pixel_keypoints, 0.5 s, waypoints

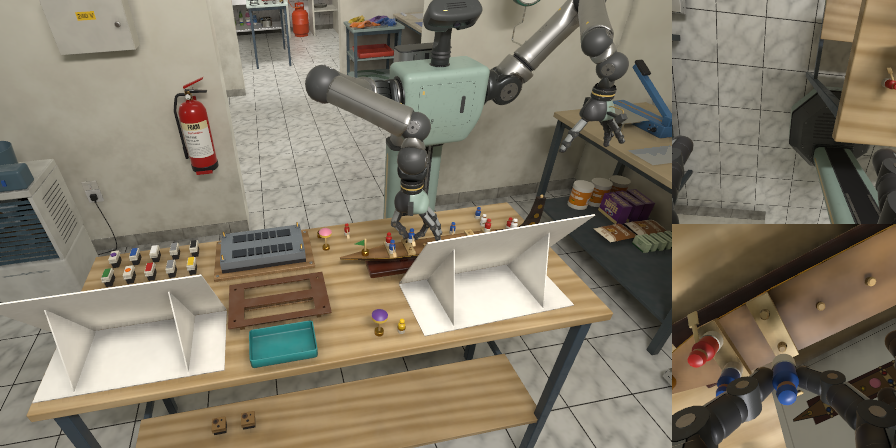R 212 29 1196, 9 82 56, 98 4 -21, 11, tips 0 -15 144, 23 78 145, 0 14 146, -23 78 145. L 768 -244 1301, 3 81 58, -98 14 -15, 126, tips 0 76 145, 23 -102 129, 0 -74 147, -23 -102 129. Base. Camera 850, -3 -81 -58

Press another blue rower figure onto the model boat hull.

R574470511570522509577523511t500518492i500501500m500474487r500500500 Lt500500500i500499499r500499499 B500500500
